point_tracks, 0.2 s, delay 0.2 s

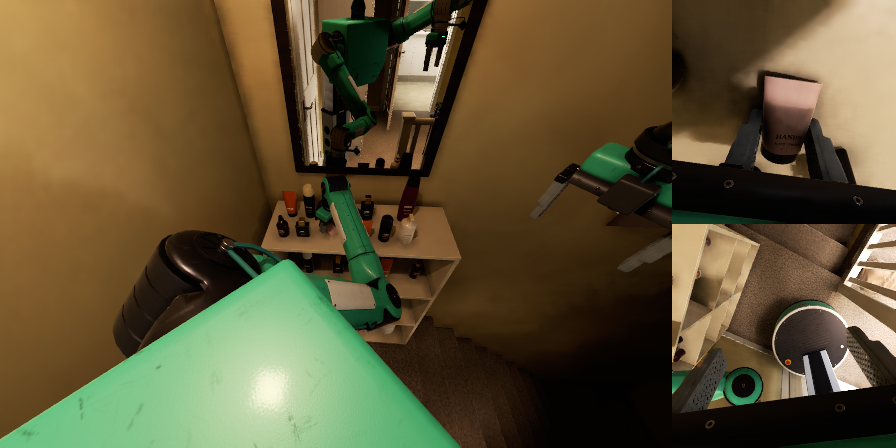R 370 15 353, 3 67 74, 53 62 -58, 110. L -38 8 902, -17 60 78, -56 59 -58, 37. Camera 673, 0 -70 -72
0: (659.0, 165.7, 0.264)
1: (535.6, 208.2, 0.391)
2: (634.7, 264.1, 0.316)
10: (330.0, 204.5, 0.808)
11: (320.7, 229.5, 0.886)
12: (329.4, 220.6, 0.919)

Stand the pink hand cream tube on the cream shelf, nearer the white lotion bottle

0: (659.4, 165.8, 0.264)
1: (535.8, 208.3, 0.391)
2: (634.9, 264.2, 0.316)
10: (329.9, 200.0, 0.794)
11: (321.2, 225.0, 0.874)
12: (328.6, 217.6, 0.901)
